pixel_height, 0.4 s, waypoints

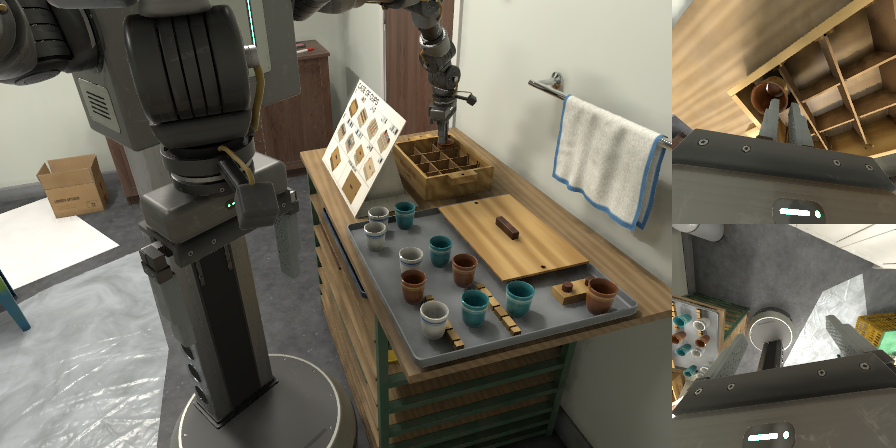R -107 287 347, 0 100 0, -70 0 -72, 110. L 308 625 1491, 5 99 9, -51 10 -85, 15. Base. Camera 718, -3 53 85, 100 7 0

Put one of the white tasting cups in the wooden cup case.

R239293431 L444128133500500501500 B500500499
